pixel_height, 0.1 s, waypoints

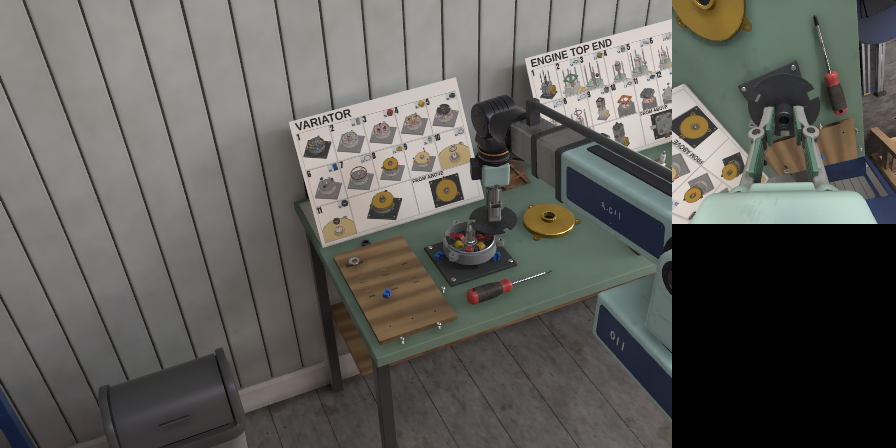R 228 993 1268, 1 100 0, -2 0 -100, 23. Base. Camera 1120, -7 62 78, 99 11 0

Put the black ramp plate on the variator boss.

R469209122500519501491 B500500500
